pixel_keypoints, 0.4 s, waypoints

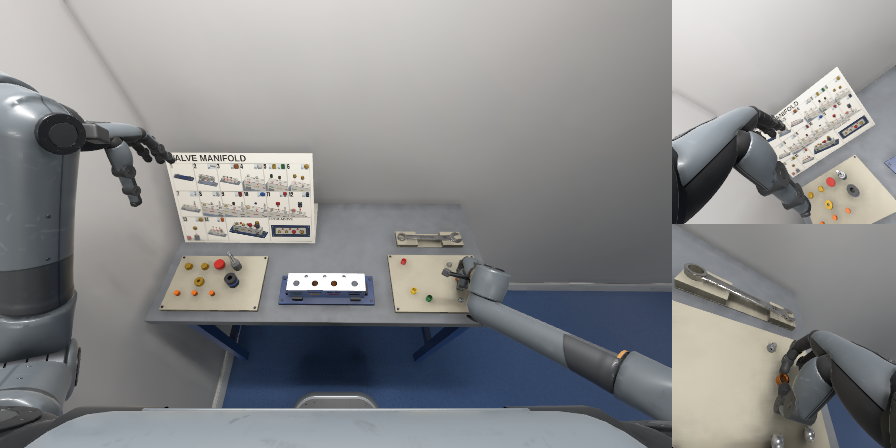R 398 179 800, 0 62 78, 48 -69 55, 4, tips 16 31 107, 25 58 109, 6 44 67, -13 40 59. L -355 -90 474, 0 62 78, 0 78 -62, 96, tips 17 13 122, 29 -106 123, 6 -107 125, -18 -107 121. Base. Head 0 52. Camera 752, 0 -62 -78

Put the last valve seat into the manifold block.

R627546466612579472612573466t502509496i499490495m500501496r500502497 L269338500 B500500500 E500500
